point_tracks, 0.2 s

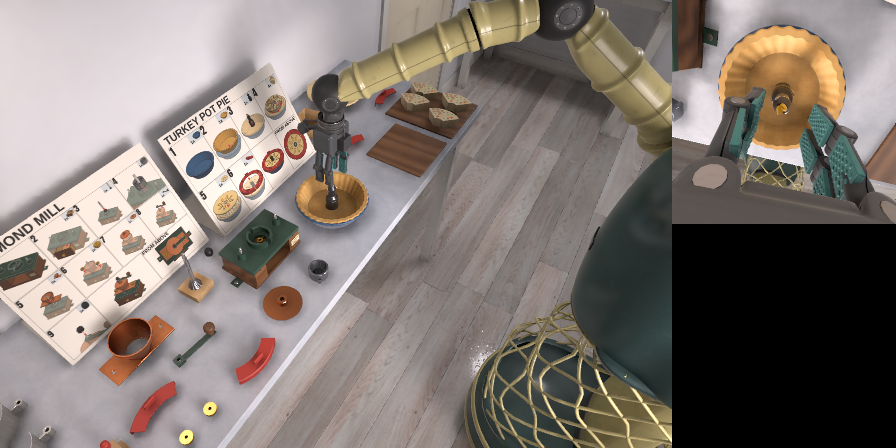R -12 -138 1216, 0 66 75, 56 -62 55, 50. Base. Camera 1822, 0 -66 -75
0: (330.1, 133.0, 1.126)
1: (322.8, 177.7, 1.197)
2: (337.9, 162.6, 1.236)
base: (0.000, 0.000, 0.000)

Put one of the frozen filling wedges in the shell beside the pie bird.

0: (335.4, 129.2, 1.136)
1: (327.3, 174.0, 1.206)
2: (343.3, 158.7, 1.246)
